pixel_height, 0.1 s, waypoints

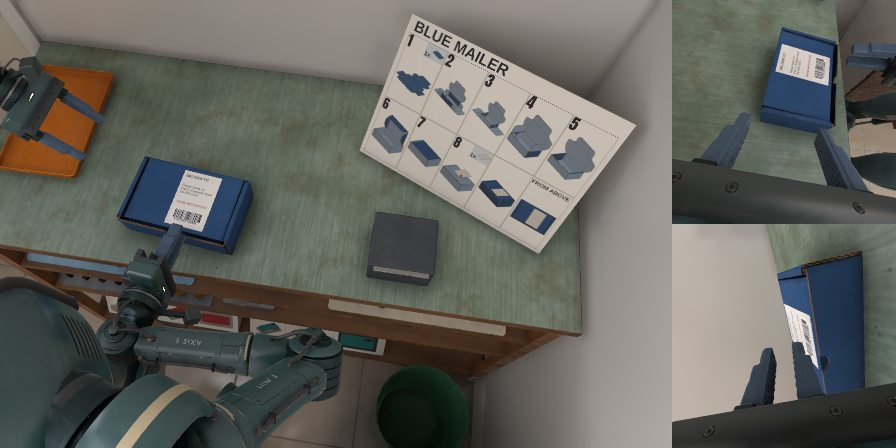R -274 877 360, 24 23 94, -6 97 -22, 19. L -438 815 528, 68 71 -17, -25 0 -97, 70. Base. Camera 984, 1 92 40, 100 -1 0

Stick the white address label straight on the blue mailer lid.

R182234117501500499501 L086135169 B500500500
